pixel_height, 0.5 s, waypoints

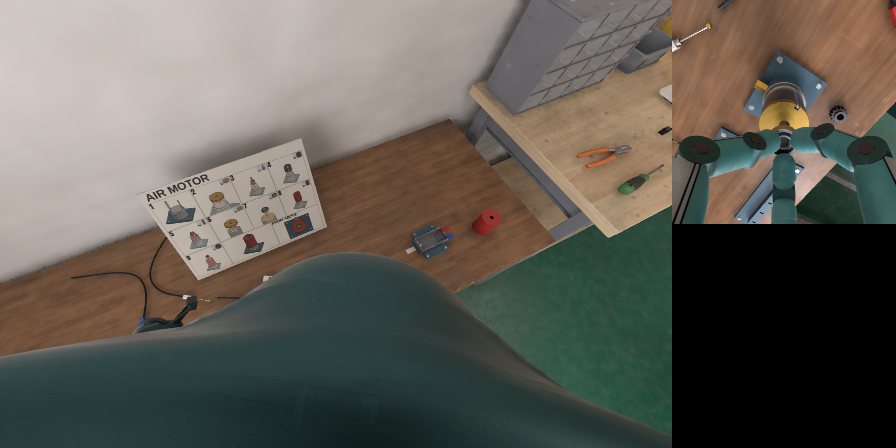R -338 700 32, 0 100 0, 46 0 -89, 11, tips 0 -12 150, 13 8 150, -12 7 150. Base. Camera 839, 0 90 44, 100 0 0

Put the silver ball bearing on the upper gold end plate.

R187347133499500499489t500507497i488493493m512494493 B501500500
